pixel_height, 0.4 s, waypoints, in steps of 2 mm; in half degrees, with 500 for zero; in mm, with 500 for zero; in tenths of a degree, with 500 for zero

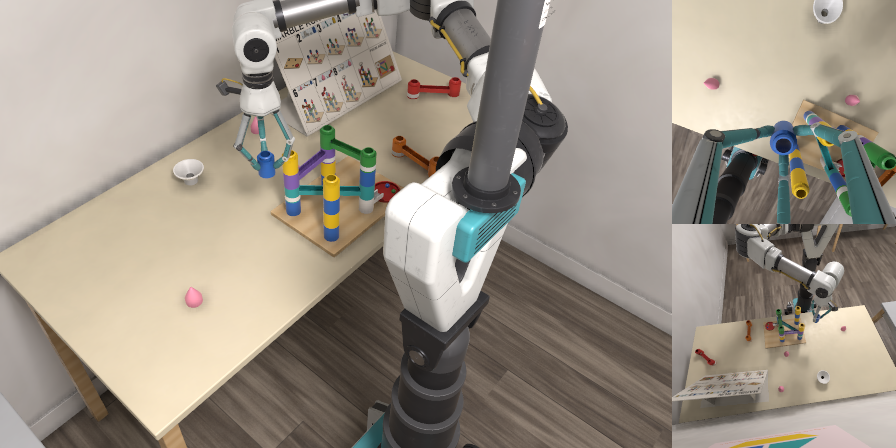R -153 873 1050, 0 100 0, 75 0 66, 31, tips 0 -22 198, 18 11 199, -19 11 198. Base. Camera 1873, 0 71 70, 100 0 0

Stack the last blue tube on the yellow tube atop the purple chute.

R286129514500500499485t500514496i483488494m517489494 B500500500
